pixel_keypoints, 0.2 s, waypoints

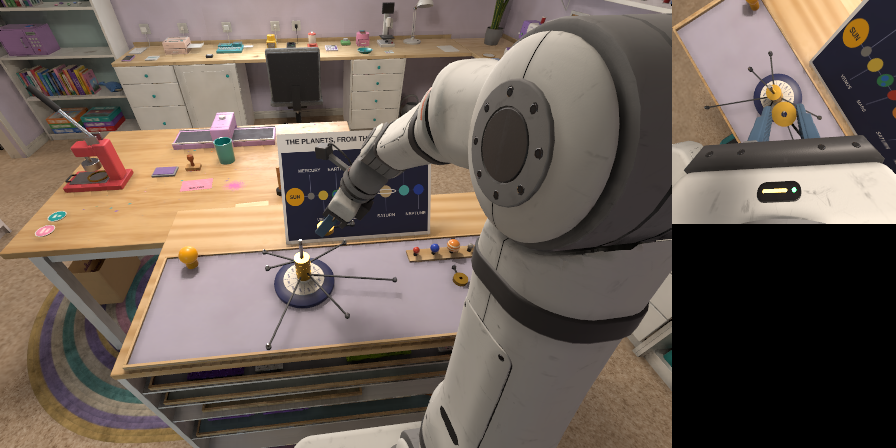R -21 0 671, -46 52 72, 35 -63 69, 34. Base. Camera 658, 0 -74 -67

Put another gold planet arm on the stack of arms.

R500449499471504516475495481
